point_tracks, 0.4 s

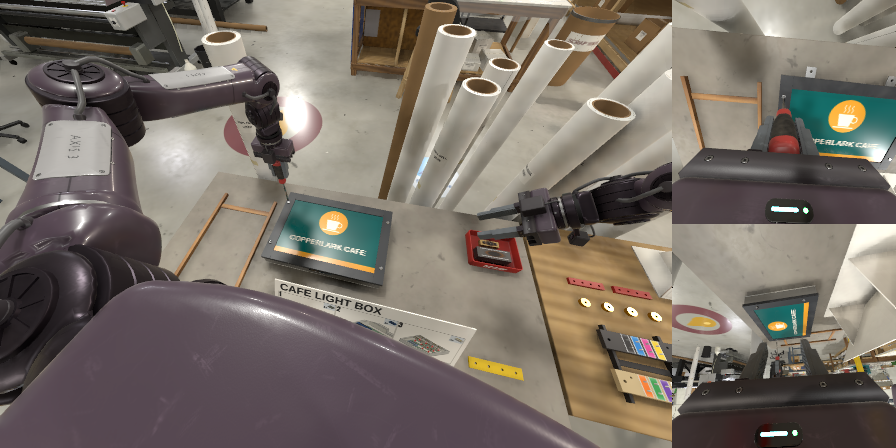R 350 3 530, -67 20 71, -31 80 -52, 47. L -182 -168 732, 0 54 84, 97 19 -12, 29. Base. Head 23 57. Camera 1624, 0 -54 -84
0: (552.4, 212.6, 0.444)
1: (482.8, 213.4, 0.547)
2: (483.5, 235.9, 0.512)
10: (270.5, 140.6, 0.632)
11: (286.4, 173.0, 0.730)
12: (272.3, 170.5, 0.735)
base: (0.000, 0.000, 0.000)
head: (0.399, 0.999)

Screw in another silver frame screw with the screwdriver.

0: (552.7, 212.6, 0.443)
1: (482.9, 213.4, 0.546)
2: (483.7, 236.0, 0.512)
10: (270.5, 140.0, 0.631)
11: (282.2, 169.9, 0.735)
12: (276.6, 172.4, 0.729)
